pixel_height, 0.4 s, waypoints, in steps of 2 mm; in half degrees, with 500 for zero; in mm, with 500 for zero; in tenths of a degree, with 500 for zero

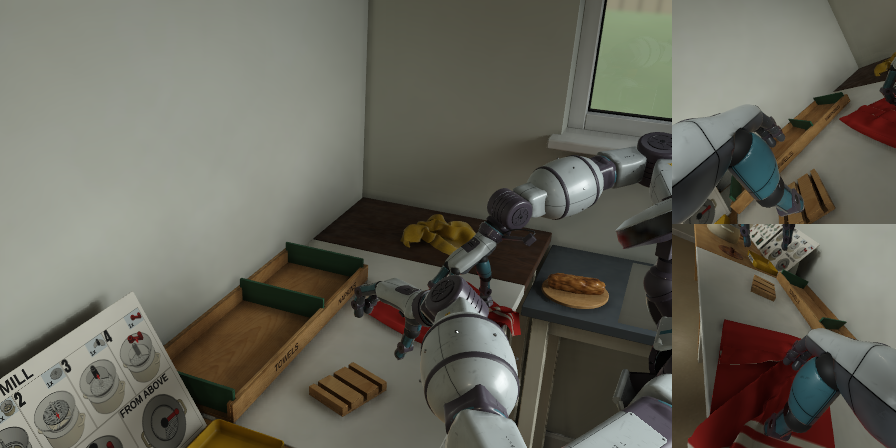R 324 920 1617, -2 100 -1, -94 -2 -34, 97, tips 22 0 153, 30 117 155, 6 118 154. L 106 799 1286, -27 90 33, 58 43 -70, 95, tips 22 -1 153, 30 -116 155, 6 -116 154. Base. Camera 1803, 1 41 91, 100 -1 0

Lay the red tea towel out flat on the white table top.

R452281454500492500499t499500500i500499500m500498500 L382328502500500500501t500500500i500501500m500499500 B500500500
